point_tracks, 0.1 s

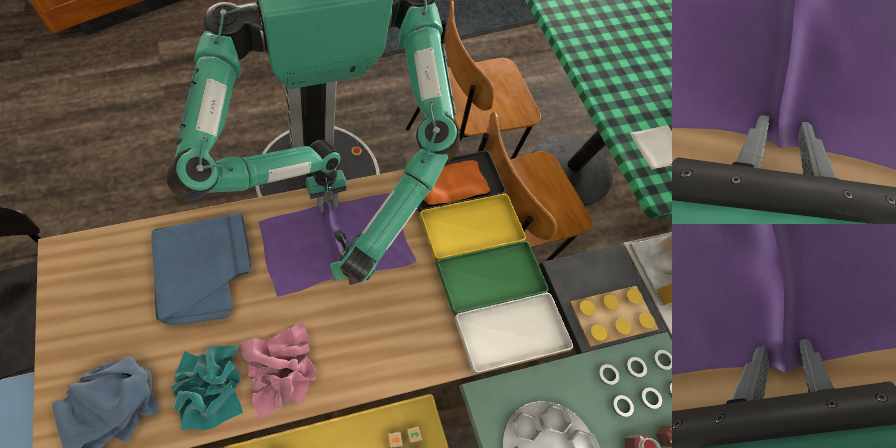R -25 -57 1426, 4 63 78, -96 24 -14, 34. L 33 135 1342, -10 17 98, 96 -23 14, 33. Base. Camera 1293, 3 -41 -91
0: (324.7, 177.7, 1.332)
1: (335.3, 202.7, 1.429)
2: (318.6, 206.8, 1.422)
10: (352.0, 265.8, 1.224)
11: (354.9, 266.8, 1.345)
12: (337.7, 271.1, 1.338)
base: (0.000, 0.000, 0.000)

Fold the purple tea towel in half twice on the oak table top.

0: (324.5, 178.7, 1.337)
1: (334.7, 203.7, 1.434)
2: (318.9, 207.5, 1.427)
10: (352.1, 266.3, 1.226)
11: (354.5, 267.2, 1.347)
12: (338.3, 271.3, 1.340)
